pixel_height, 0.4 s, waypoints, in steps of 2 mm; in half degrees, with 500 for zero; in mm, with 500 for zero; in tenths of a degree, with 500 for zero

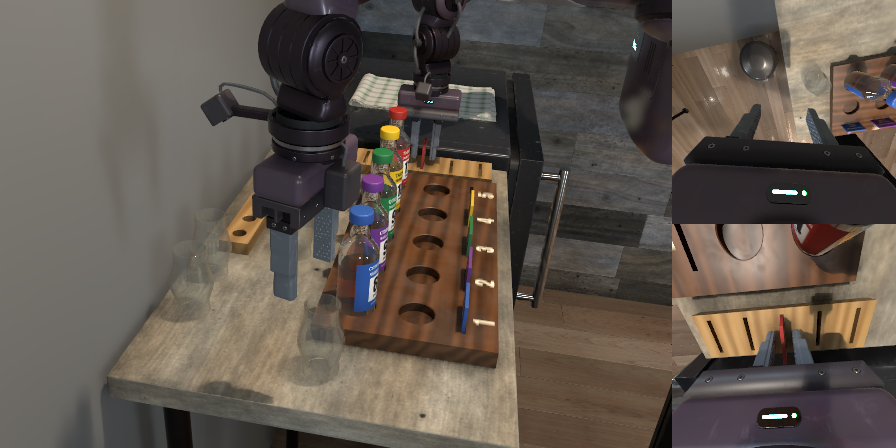R 186 510 1205, 0 100 0, -98 0 19, 24. L -14 357 555, 0 100 0, 45 0 89, 66. Base. Camera 1414, 2 49 87, 100 -4 0

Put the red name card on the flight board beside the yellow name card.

R424151452500500500476 L304265528500500500500 B499500500
